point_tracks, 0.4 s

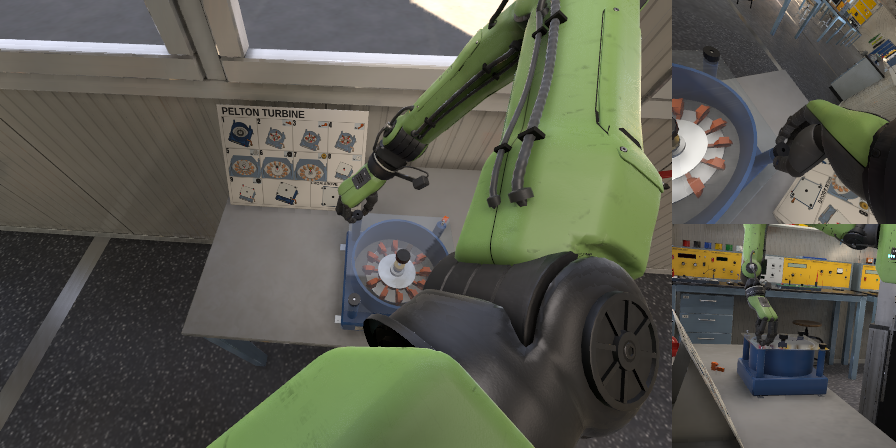R 54 -25 701, 8 46 88, -94 33 -9, 17, tips 15 31 124, 24 63 125, 5 62 125, -10 43 56. Base. Head -37 57. Camera 756, 0 -54 -84
0: (356.7, 184.4, 0.595)
1: (364.2, 210.5, 0.703)
2: (350.2, 215.4, 0.699)
3: (0.015, 0.031, 0.124)
4: (0.024, 0.063, 0.125)
5: (0.005, 0.062, 0.125)
6: (-0.010, 0.043, 0.056)
base: (0.000, 0.000, 0.000)
head: (-0.651, 1.001)

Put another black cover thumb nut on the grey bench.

0: (357.1, 177.3, 0.578)
1: (361.9, 206.2, 0.685)
2: (353.3, 209.2, 0.683)
3: (0.017, 0.050, 0.117)
4: (0.022, 0.054, 0.122)
5: (0.005, 0.052, 0.121)
